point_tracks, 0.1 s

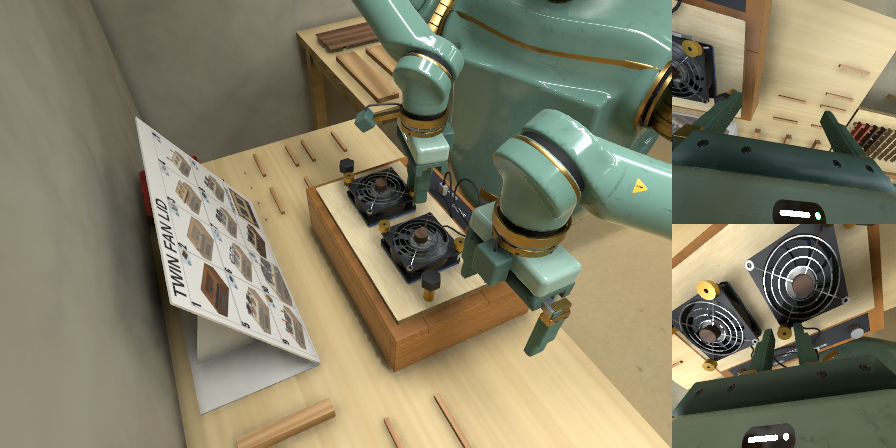R 134 -59 743, 6 70 71, -16 -70 70, 28. L 195 95 533, 6 70 71, 40 64 -66, 110. Base. Camera 660, -6 -70 -71
0: (421.5, 125.6, 0.658)
1: (420.1, 196.9, 0.726)
2: (411.9, 178.5, 0.760)
10: (523.5, 233.8, 0.448)
11: (537.7, 347.6, 0.490)
12: (467.0, 264.6, 0.576)
base: (0.000, 0.000, 0.000)

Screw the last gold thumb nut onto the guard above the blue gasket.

0: (421.1, 125.6, 0.659)
1: (421.3, 196.5, 0.728)
2: (410.0, 178.7, 0.760)
10: (523.2, 233.6, 0.448)
11: (537.5, 347.4, 0.490)
12: (466.9, 264.4, 0.576)
